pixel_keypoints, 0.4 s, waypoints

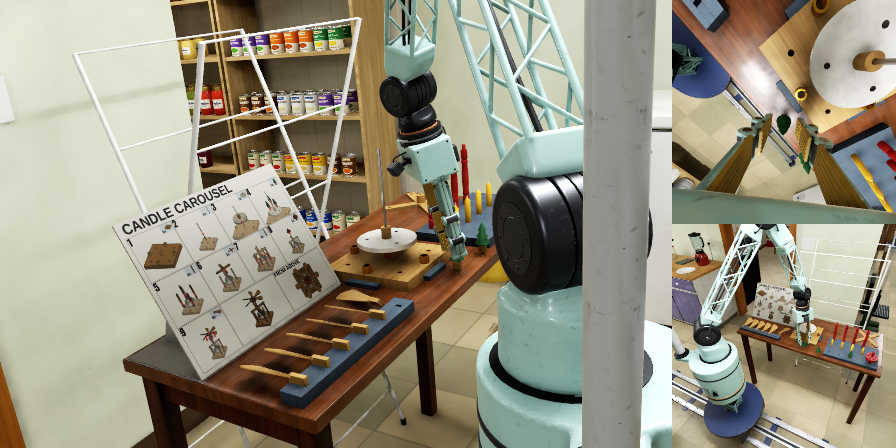R 247 40 1436, 31 89 33, -20 -28 94, 48. Base. Camera 579, -11 -94 -31

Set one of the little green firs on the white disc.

R602467505623549506611533505 B500500500
